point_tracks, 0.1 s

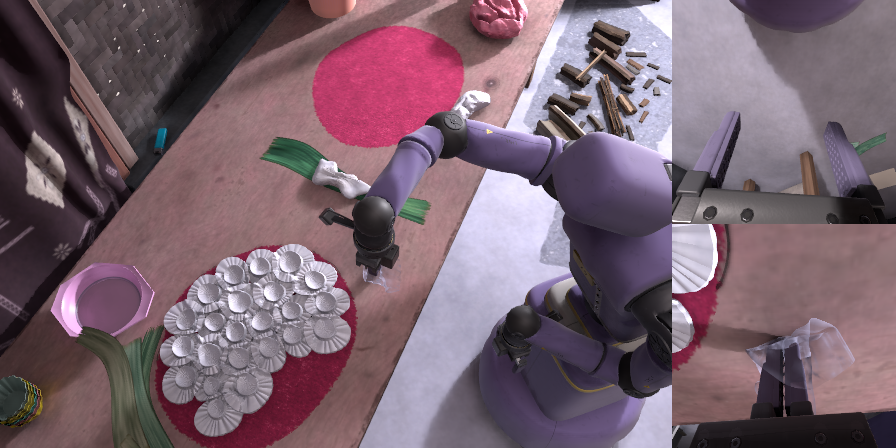R 71 80 1021, 7 51 85, 46 -78 43, 2. L 381 284 1225, 11 53 84, 30 79 -53, 68. Camera 1725, -10 -53 -84
0: (373.0, 233.9, 0.919)
1: (371.2, 271.1, 1.017)
2: (376.3, 261.6, 1.026)
10: (516.6, 332.0, 1.124)
11: (517.0, 370.1, 1.202)
12: (498.3, 333.7, 1.249)

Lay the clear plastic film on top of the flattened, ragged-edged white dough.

0: (373.2, 235.0, 0.921)
1: (371.0, 272.5, 1.018)
2: (376.8, 261.6, 1.029)
10: (516.5, 332.0, 1.124)
11: (516.9, 370.1, 1.202)
12: (498.3, 333.7, 1.249)
